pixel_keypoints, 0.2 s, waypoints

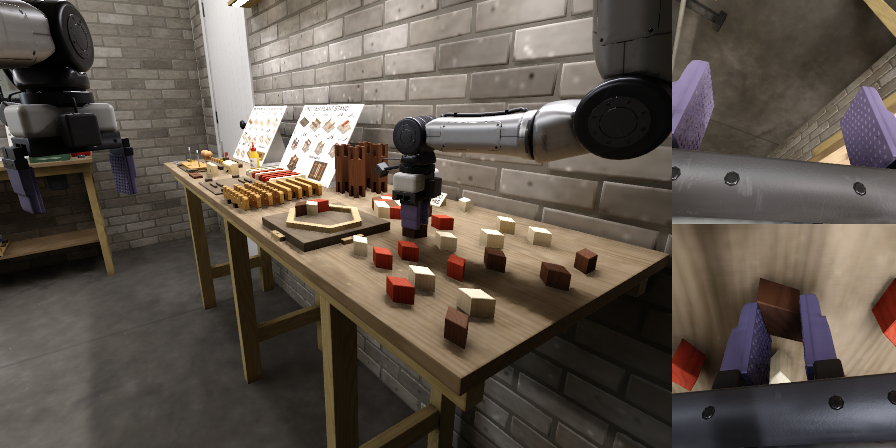R 164 -7 769, 3 95 32, 67 -25 70, 24. L -315 -40 460, 3 95 31, 57 -27 78, 94. Base. Camera 274, -3 -95 -31

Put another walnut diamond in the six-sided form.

R580402498575491509580487487 L222298500
